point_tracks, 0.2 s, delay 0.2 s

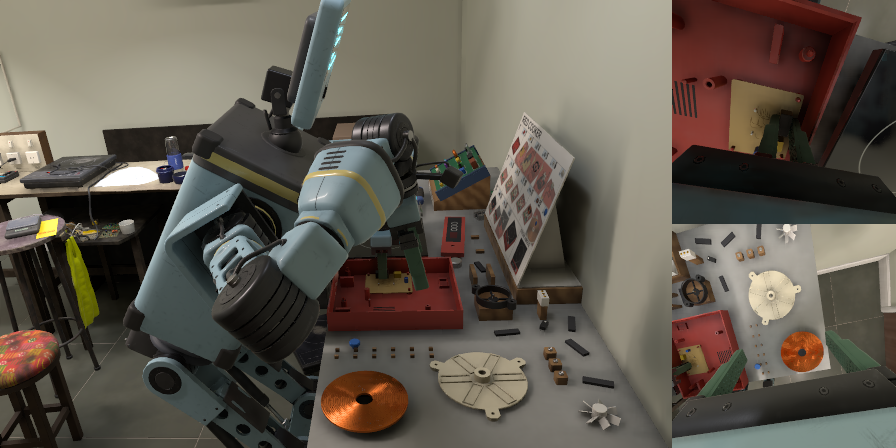R 129 62 876, 29 89 36, -6 40 -92, 110. L 113 115 1339, 7 91 40, 8 -41 91, 15. Base. Camera 673, -7 -92 -39
0: (397.5, 193.3, 0.833)
1: (413.7, 244.2, 0.936)
2: (419.7, 282.2, 0.817)
10: (379.9, 225.2, 1.291)
11: (381.7, 267.1, 1.355)
12: (381.7, 274.1, 1.323)
base: (0.000, 0.000, 0.000)

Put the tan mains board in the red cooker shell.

0: (397.6, 193.3, 0.833)
1: (413.8, 244.2, 0.936)
2: (419.8, 282.2, 0.817)
10: (380.3, 225.0, 1.290)
11: (382.1, 265.4, 1.361)
12: (382.0, 275.4, 1.316)
